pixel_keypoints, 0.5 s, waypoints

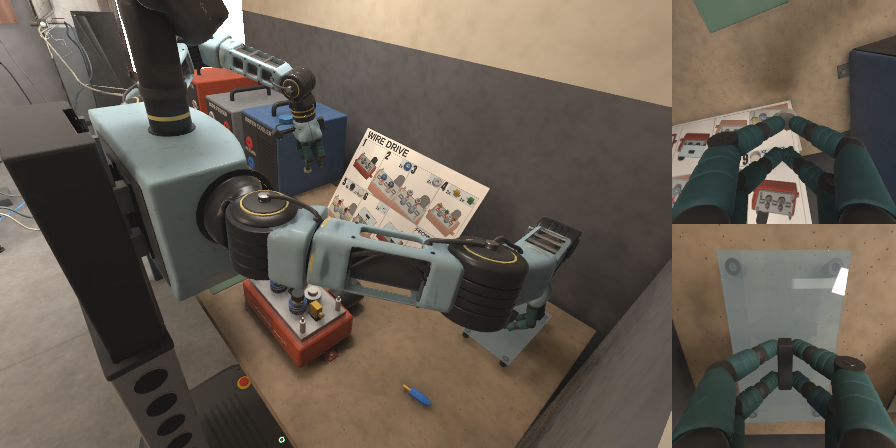R 383 206 761, -6 81 59, -64 -48 60, 7, tips 19 -11 130, 19 13 131, -19 13 131, -19 -11 130. L -65 -172 977, 12 76 64, -38 -56 73, 3, tips 18 12 129, 19 -7 129, -19 -7 131, -19 4 130. Base. Camera 1456, 6 -81 -58

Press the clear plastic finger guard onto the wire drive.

R711494400691570412682562408t500525485i500462473m500464474r500535475 L469348500475406497476410503t500495498i500509496m500513494r500487493 B500500500
